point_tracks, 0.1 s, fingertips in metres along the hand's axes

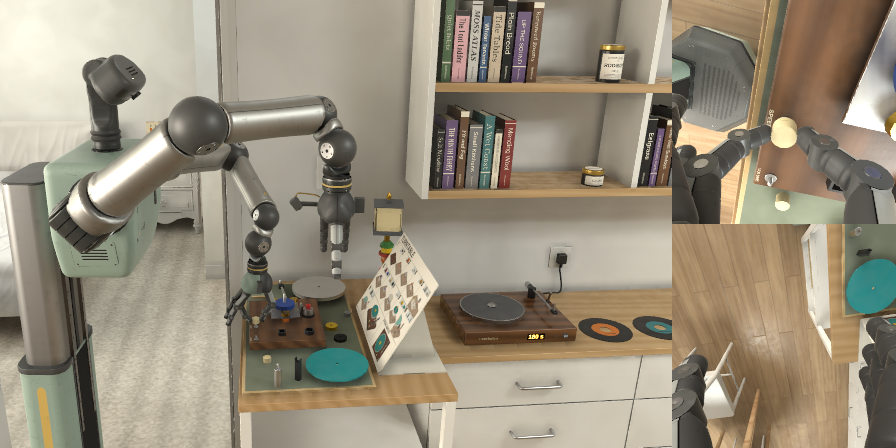R -2 70 1371, -2 95 32, -3 -32 95, 126, tips 0 -75 145, 23 74 147, 0 74 147, -23 74 147. L -238 276 1937, -7 95 30, 96 -2 28, 18, tips 0 19 144, 23 -82 143, 0 -17 146, -23 -83 142. Base. Camera 954, 2 -95 -32
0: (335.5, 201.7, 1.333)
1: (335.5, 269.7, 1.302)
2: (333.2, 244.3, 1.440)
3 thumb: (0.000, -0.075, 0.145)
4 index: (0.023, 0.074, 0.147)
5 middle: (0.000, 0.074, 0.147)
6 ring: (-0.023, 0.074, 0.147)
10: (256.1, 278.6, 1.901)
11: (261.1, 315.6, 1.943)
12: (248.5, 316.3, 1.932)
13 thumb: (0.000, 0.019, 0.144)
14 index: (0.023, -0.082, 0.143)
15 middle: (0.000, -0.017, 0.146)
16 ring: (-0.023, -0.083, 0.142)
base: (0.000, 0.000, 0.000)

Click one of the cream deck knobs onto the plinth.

10: (256.0, 278.8, 1.900)
11: (258.7, 316.0, 1.939)
12: (251.0, 316.5, 1.933)
13 thumb: (0.000, 0.014, 0.143)
15 middle: (0.000, -0.010, 0.144)
